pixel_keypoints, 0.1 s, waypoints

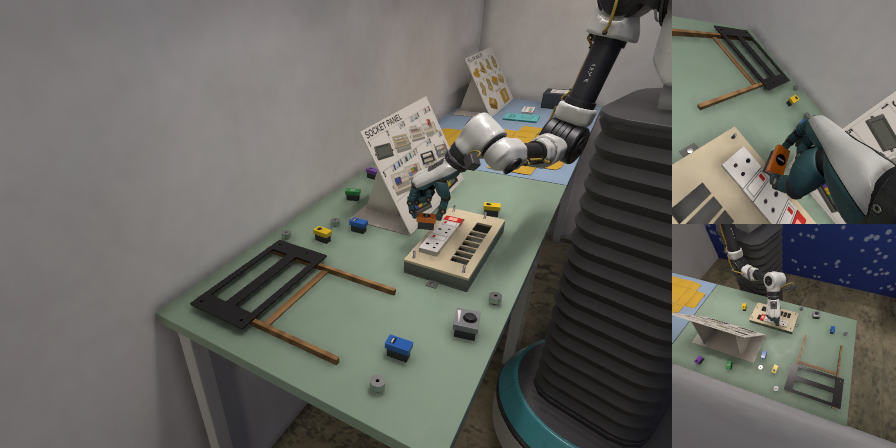R 214 -22 1033, 4 88 48, -97 -9 24, 25, tips 14 19 124, 14 72 125, 7 45 62, -10 42 56, -22 42 51. Base. Camera 599, -4 -87 -48

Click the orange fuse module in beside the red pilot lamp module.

R608405533609475532598472531t502531491i505471490m500499501r500500500l501500501 B500501499
